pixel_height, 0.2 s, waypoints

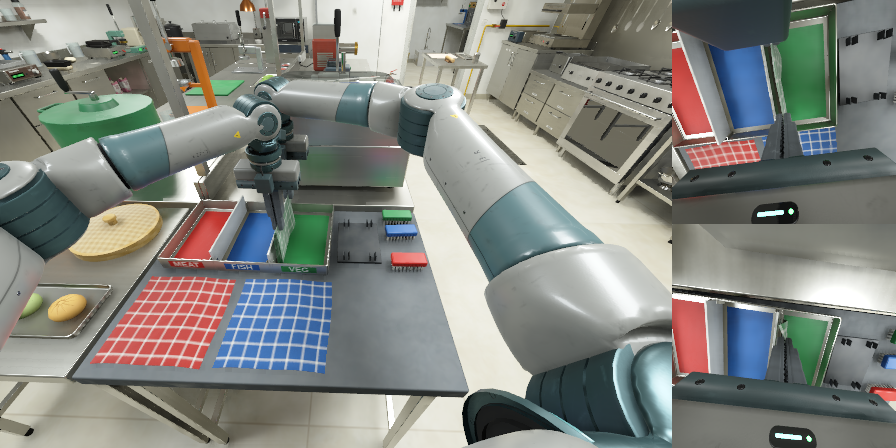R -136 426 617, 0 100 0, 100 0 -6, 2. L -143 425 483, 0 100 1, 100 0 -5, 3. Base. Camera 541, 0 66 75, 100 0 0

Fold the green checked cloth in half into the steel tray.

R288194111501500505498 L278224112500500505503 B500500500
